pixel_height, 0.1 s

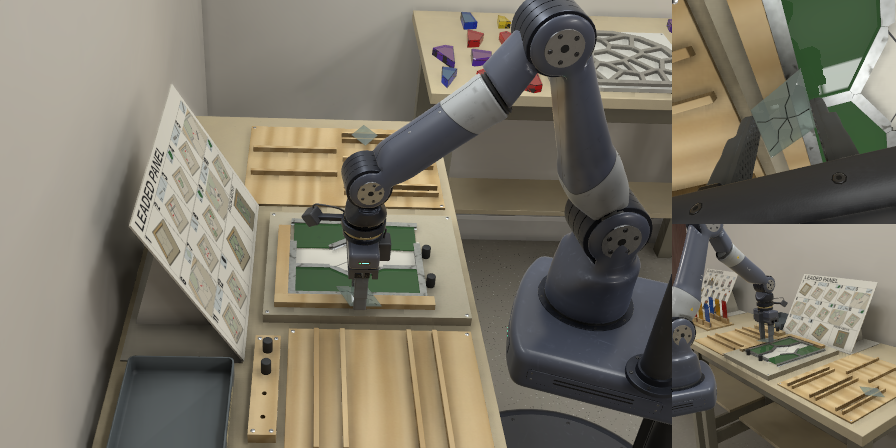R 76 938 1079, 0 100 0, -3 0 100, 47. Base. Camera 966, 2 60 80, 100 -4 0

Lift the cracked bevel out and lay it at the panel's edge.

R359293022500500500496 B500500500
